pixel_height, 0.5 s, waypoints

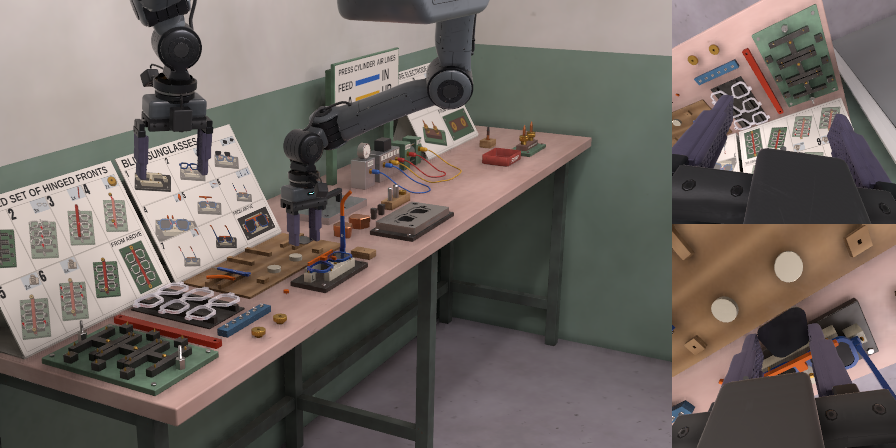R -76 704 2150, -1 100 0, 79 1 62, 46. L -274 409 1623, -10 99 10, -90 -5 -44, 94. Base. Camera 776, 0 30 95, 100 1 0

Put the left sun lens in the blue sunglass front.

R320248070500500500498 L171167366 B500500500
